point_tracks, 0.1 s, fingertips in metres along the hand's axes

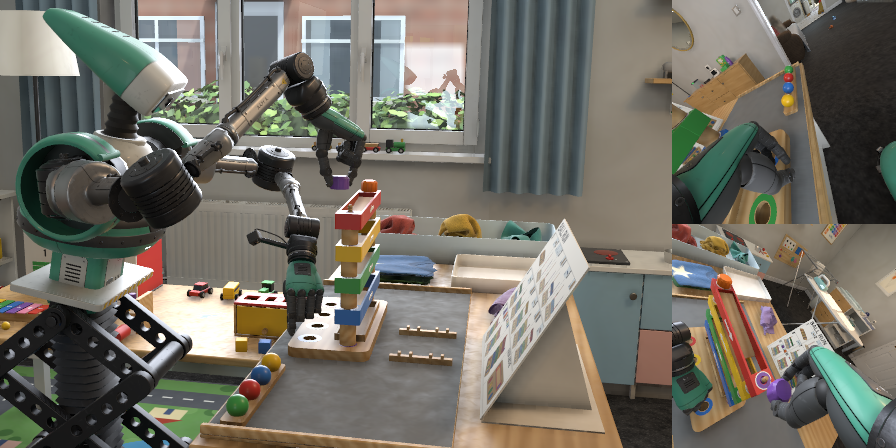R 8 -83 1471, -1 98 18, 90 -7 43, 13, tips 14 26 124, 15 64 125, 7 45 63, -10 43 56, -22 42 51. L -89 210 1620, -9 99 7, -15 -9 99, 0, tips 15 -36 125, 16 -58 125, 6 -44 74, -10 -41 66, -21 -39 60. Base. Camera 549, 1 -98 -19
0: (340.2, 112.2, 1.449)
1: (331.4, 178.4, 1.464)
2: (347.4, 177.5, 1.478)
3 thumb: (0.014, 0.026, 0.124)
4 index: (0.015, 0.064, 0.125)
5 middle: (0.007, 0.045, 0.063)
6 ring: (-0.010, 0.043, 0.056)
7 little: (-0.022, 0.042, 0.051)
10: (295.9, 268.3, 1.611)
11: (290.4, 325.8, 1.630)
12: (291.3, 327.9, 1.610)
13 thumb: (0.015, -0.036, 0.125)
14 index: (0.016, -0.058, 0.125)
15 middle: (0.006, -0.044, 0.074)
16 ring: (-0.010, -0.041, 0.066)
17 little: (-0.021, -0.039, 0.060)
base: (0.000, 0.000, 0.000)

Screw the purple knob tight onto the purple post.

0: (341.8, 112.8, 1.450)
1: (335.9, 178.7, 1.467)
2: (345.7, 178.2, 1.476)
3 thumb: (0.015, 0.034, 0.123)
4 index: (0.016, 0.057, 0.123)
10: (302.3, 268.6, 1.620)
11: (296.5, 325.9, 1.639)
12: (298.0, 328.1, 1.618)
14 index: (0.013, -0.062, 0.126)
